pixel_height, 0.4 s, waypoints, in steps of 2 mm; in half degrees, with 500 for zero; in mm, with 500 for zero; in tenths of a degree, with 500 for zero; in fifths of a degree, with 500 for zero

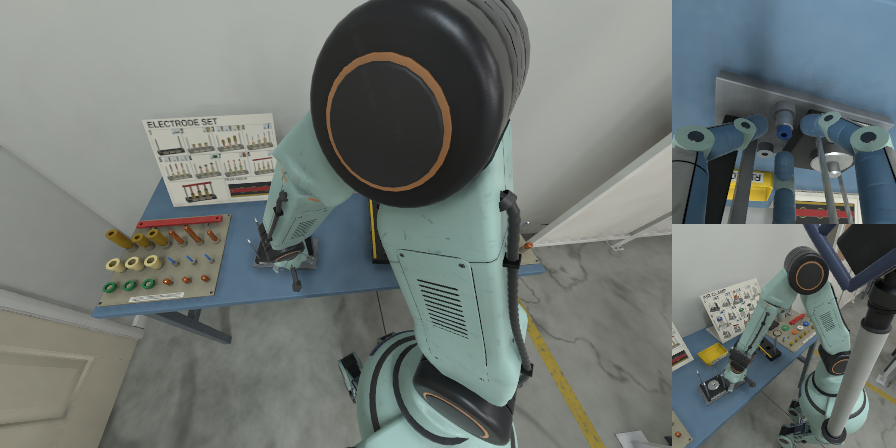R -129 605 311, -10 94 32, -96 -17 20, 33, tips 0 -24 146, 21 12 146, -21 12 147. Base. Head -24 54. Camera 1520, 0 81 58, 100 0 0

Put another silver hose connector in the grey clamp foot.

R288223538496516501501t500500500i501501500m500500500
